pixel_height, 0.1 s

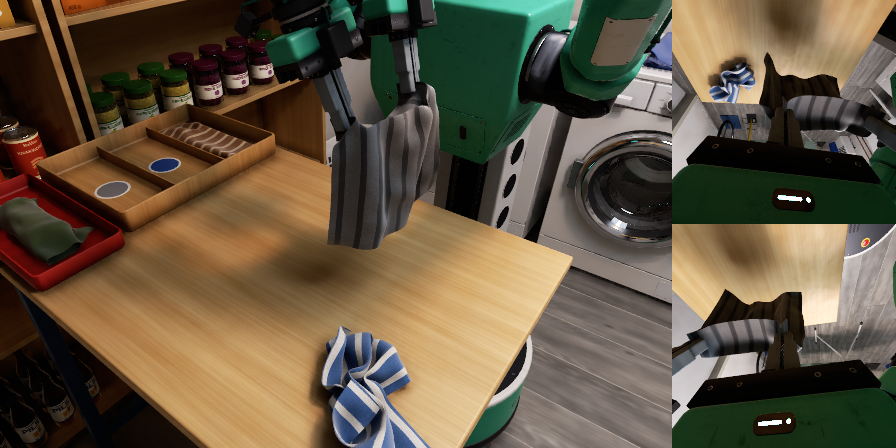R 105 256 709, 17 93 -32, 67 13 73, 3. L 8 260 595, 35 93 -12, 64 -14 76, 3. Base. Camera 551, 0 58 81, 100 1 0

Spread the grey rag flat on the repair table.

R409083295500500500501 L343118291500500500501 B500500500
